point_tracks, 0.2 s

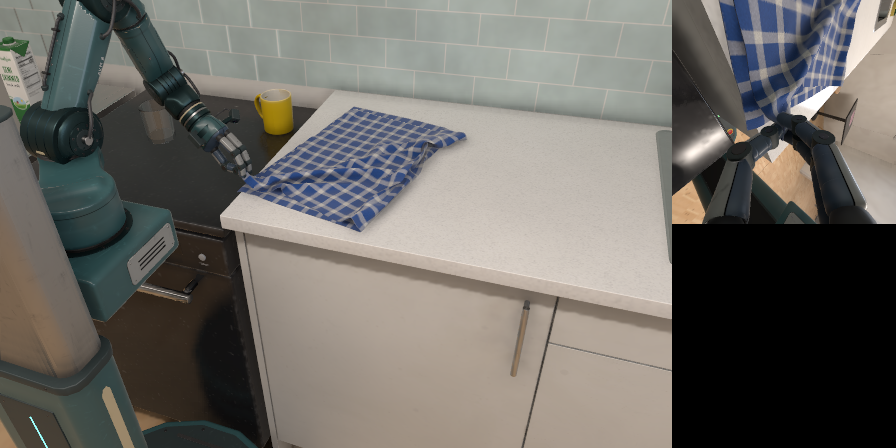R -184 -107 1183, 67 74 4, 52 -43 -74, 0, tips 0 -3 122, 10 0 123, -10 1 123. Camera 699, -4 -81 -58
0: (201.5, 124.0, 1.178)
1: (240.4, 171.6, 1.190)
2: (244.5, 166.6, 1.175)
3: (0.000, -0.003, 0.122)
4: (0.010, 0.000, 0.123)
5: (-0.010, 0.001, 0.123)

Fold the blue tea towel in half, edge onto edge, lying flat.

0: (201.3, 132.3, 1.191)
1: (240.4, 178.8, 1.201)
2: (244.3, 173.8, 1.186)
3: (0.000, 0.024, 0.102)
4: (0.010, -0.022, 0.109)
5: (-0.010, -0.021, 0.109)
